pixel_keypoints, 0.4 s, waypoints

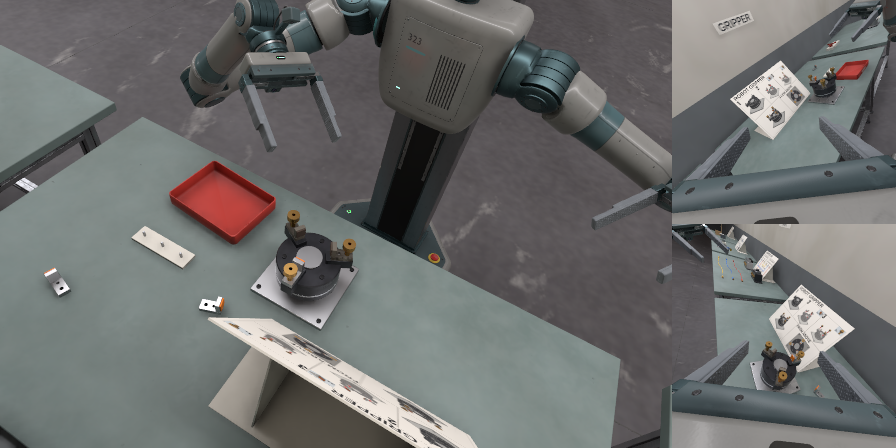R -58 -155 791, 36 92 -14, -80 23 -55, 128. L 483 36 713, -91 42 0, -26 -58 77, 128. Base. Camera 805, 12 -62 -77

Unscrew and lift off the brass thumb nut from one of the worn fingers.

R392323465444400496394432533 L793547621713555610757621644 B500500500
